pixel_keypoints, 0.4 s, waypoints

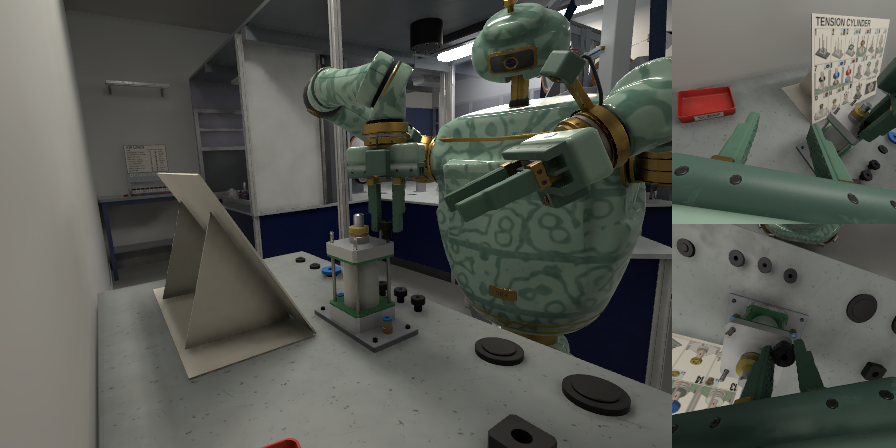R 81 -1 561, 5 99 16, 89 3 -46, 24. L 138 -22 387, -88 45 18, 10 -18 98, 56. Base. Camera 1125, -5 -98 -18

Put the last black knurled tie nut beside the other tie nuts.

R548364493544481485556482504 L734389500
